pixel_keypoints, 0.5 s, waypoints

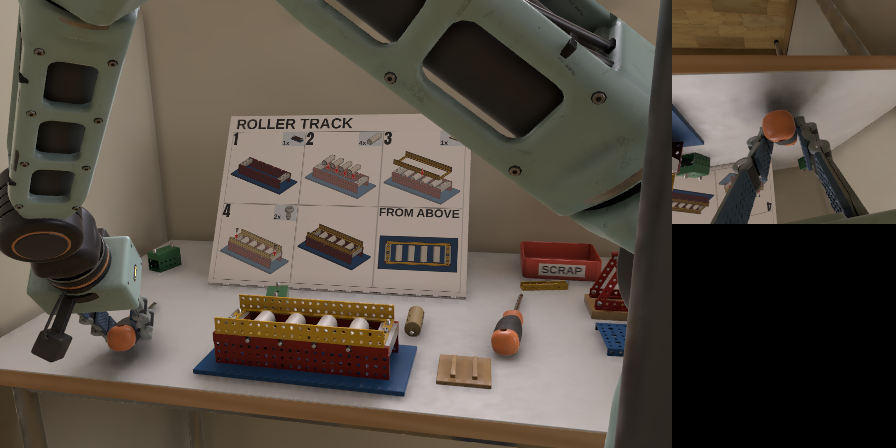R -264 130 745, -5 50 87, -99 6 -9, 31. Base. Camera 347, -3 -97 -26

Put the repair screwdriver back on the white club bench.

R263607504308662502275665503 B500500500
